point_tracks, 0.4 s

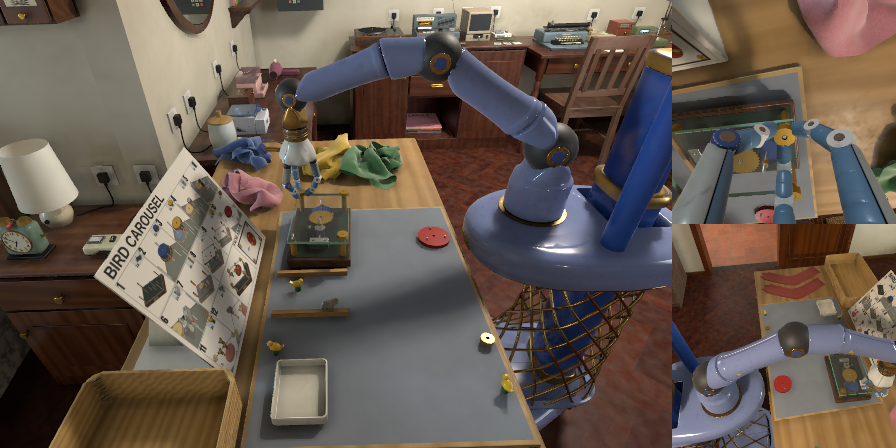R -92 -88 1066, 3 81 58, 63 -47 62, 18, tips 0 -17 147, 15 9 146, -15 9 146. Base. Camera 648, -3 -81 -58
0: (296.0, 147.6, 0.995)
1: (294.8, 192.7, 1.054)
2: (304.8, 186.6, 1.077)
3: (0.000, -0.017, 0.147)
4: (0.015, 0.009, 0.146)
5: (-0.015, 0.009, 0.146)
base: (0.000, 0.000, 0.000)

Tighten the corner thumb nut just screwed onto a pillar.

0: (296.5, 147.6, 0.996)
1: (295.7, 190.1, 1.065)
2: (304.6, 189.3, 1.067)
3: (0.000, -0.006, 0.142)
4: (0.002, 0.001, 0.139)
5: (-0.002, 0.000, 0.139)
